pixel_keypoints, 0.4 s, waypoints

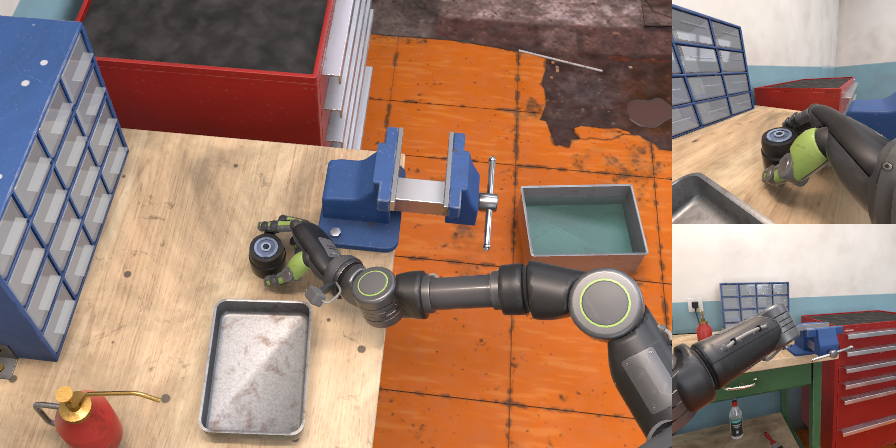R -102 45 1319, -78 26 57, -9 -95 31, 65, tips 16 8 113, 25 93 112, 6 86 114, -12 48 56, -26 45 52. Camera 2057, -3 -55 -83

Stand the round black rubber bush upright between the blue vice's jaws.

R493514500435590498431495502t501492500i500508498m500513500r500499506l500499504
